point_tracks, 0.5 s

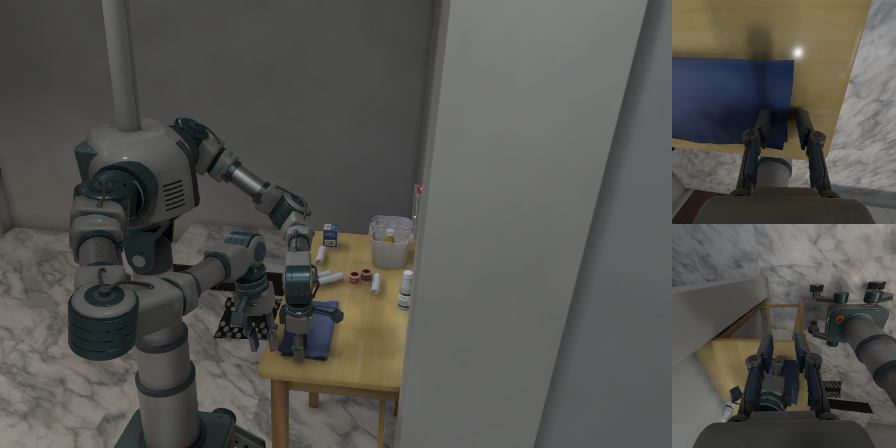R -151 248 1162, 12 91 40, -98 5 17, 28. L -88 314 1394, -1 85 53, -15 52 -84, 34. Base. Camera 909, 4 -90 -43
0: (252.6, 292.3, 1.113)
1: (273.9, 341.4, 1.157)
2: (251.6, 341.7, 1.166)
10: (298.5, 311.7, 1.330)
11: (297.6, 356.1, 1.371)
12: (302.0, 340.8, 1.416)
base: (0.000, 0.000, 0.000)

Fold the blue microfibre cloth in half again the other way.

10: (298.3, 315.0, 1.335)
11: (297.5, 359.3, 1.375)
12: (301.8, 343.9, 1.420)
